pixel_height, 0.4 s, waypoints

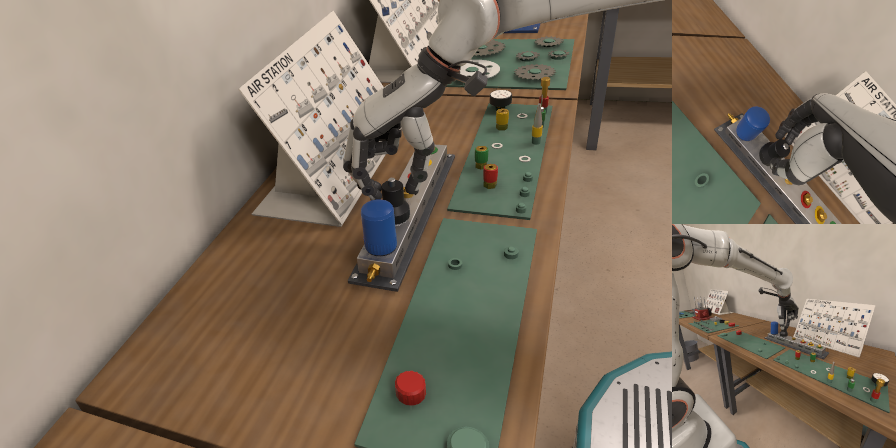R 29 495 779, 1 100 1, -100 1 6, 38, tips 21 37 176, 34 96 178, 9 96 178, -14 57 93, -30 55 85. Base. Camera 598, -8 58 81, 99 13 0

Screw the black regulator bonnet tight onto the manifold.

R392185102499445500499t500501500i500500500m500500500r500500499l500501500 B500500500
